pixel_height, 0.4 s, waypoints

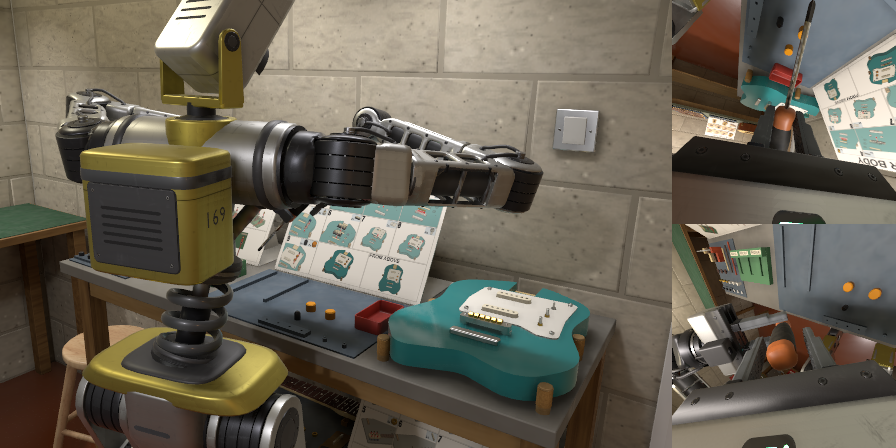R -59 252 1143, -62 75 24, 70 67 -27, 52. L -91 288 1156, 67 70 -25, 35 0 94, 26. Base. Camera 503, 0 26 97, 100 -1 0

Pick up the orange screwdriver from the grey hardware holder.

R305198251500500500448 L289213214500499500490 B500500500
